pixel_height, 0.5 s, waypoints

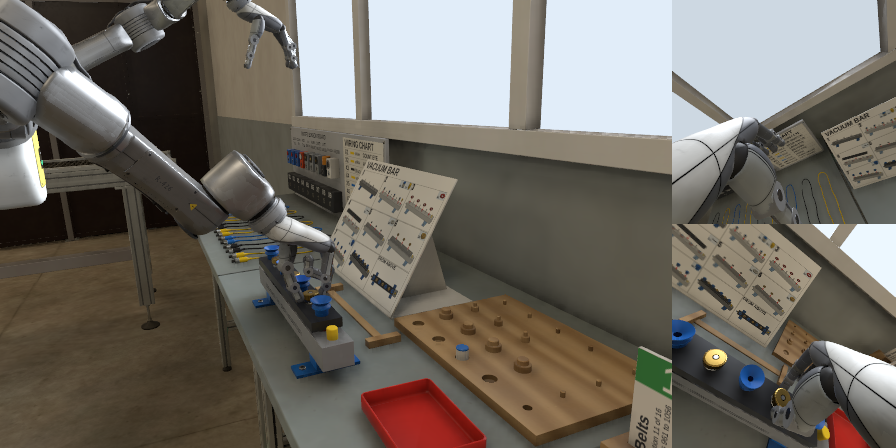R -59 322 813, 0 100 0, 96 0 29, 11, tips 15 32 134, 17 70 135, 7 48 68, -11 47 60. L -159 -91 1338, 0 100 0, -84 0 -54, 104, tips 9 10 133, 25 -112 135, 6 -113 135, -11 -113 131. Camera 415, -1 24 97, 100 5 0

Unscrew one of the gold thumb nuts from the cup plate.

R309291094501492501489t501512497i501490497m500500500r500500500 L270062506
